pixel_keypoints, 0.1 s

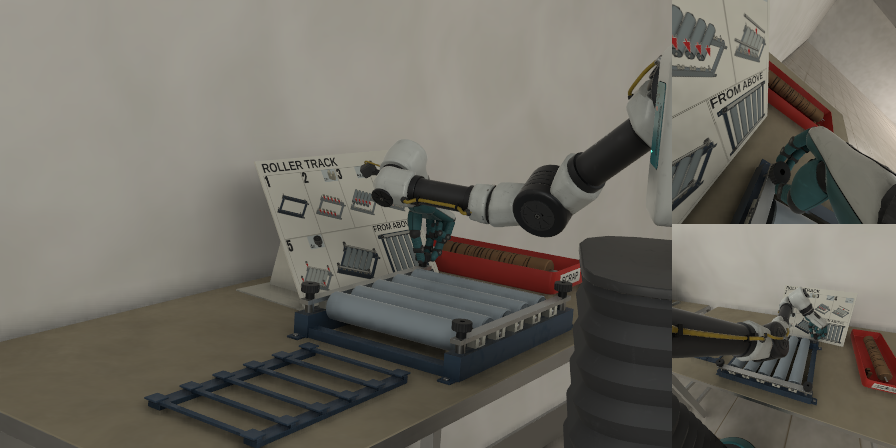R 176 61 2030, -4 98 19, 64 -12 76, 21, tips 8 29 123, 22 65 125, 4 63 125, -10 43 56, -22 42 51. Base. Camera 532, 5 -98 -19

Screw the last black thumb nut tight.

R590455500579546499592541501t500498500i500502500m500502500r500500500l500500500 B500500500
